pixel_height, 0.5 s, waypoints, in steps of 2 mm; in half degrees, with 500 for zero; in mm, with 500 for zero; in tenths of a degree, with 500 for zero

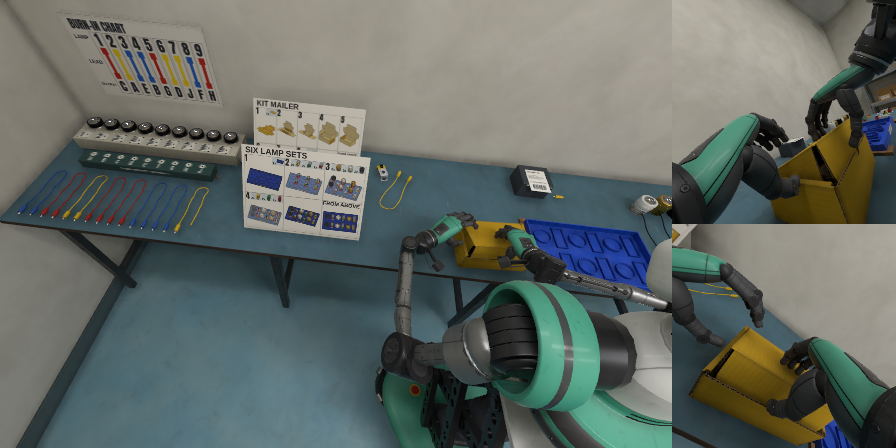R 572 835 516, 2 94 33, 6 -33 94, 57, tips 15 10 125, 21 82 125, 4 84 125, -13 79 122, -28 78 109. L 472 828 558, 82 54 21, -42 80 -43, 53, tips 15 -10 122, 21 -78 125, 4 -79 125, -12 -79 122, -28 -81 109. Base. Camera 1746, 4 82 58, 100 -5 0

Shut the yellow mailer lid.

R499249453488500500513t500494500i500509500m500506500r500510500l500513500 L458230467500500500496t500496502i500500500m500500500r500500500l500500500 B500500500
